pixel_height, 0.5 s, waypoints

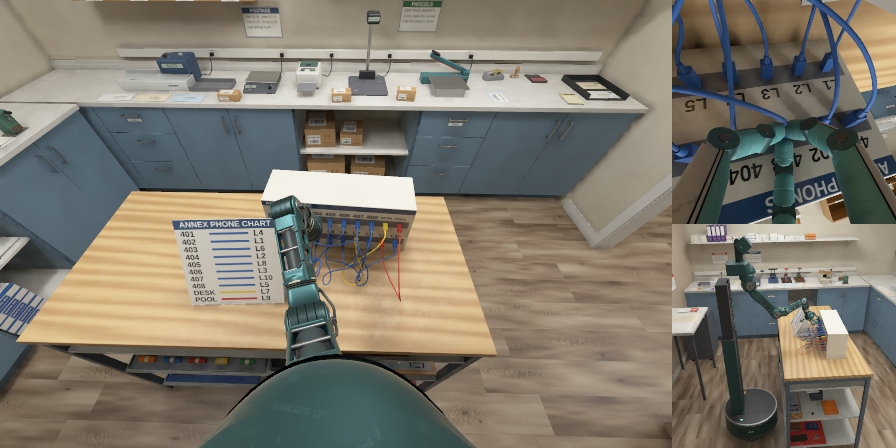R -110 662 556, -21 72 66, -77 -54 34, 4, tips 0 -8 150, 9 5 152, -12 7 151. Base. Head 0 50. Camera 826, 0 76 65, 100 0 0

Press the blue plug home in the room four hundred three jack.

R302222162501500500499t500499505i488493493m497501501
